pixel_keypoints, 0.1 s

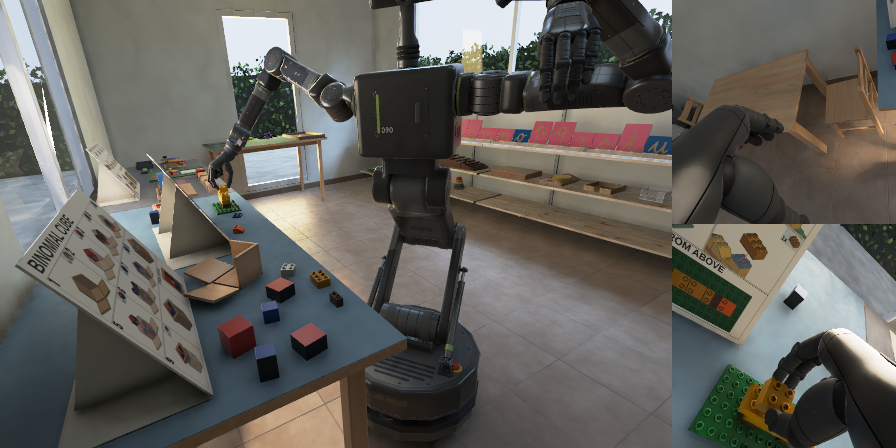R -453 -153 1389, 6 94 35, -91 20 -37, 25, tips 14 27 124, 23 68 125, 6 67 125, -10 43 56, -22 42 51. L 350 -215 573, 6 94 34, 46 -33 83, 96, tips 15 12 123, 21 -106 124, 4 -106 125, -13 -107 122, -28 -104 102. Base. Camera 1146, -6 -94 -34

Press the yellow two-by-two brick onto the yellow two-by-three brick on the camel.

R382397499391441497383443501t504535486i498483494m499481492r500499500l500500500 L720181500 B500500500
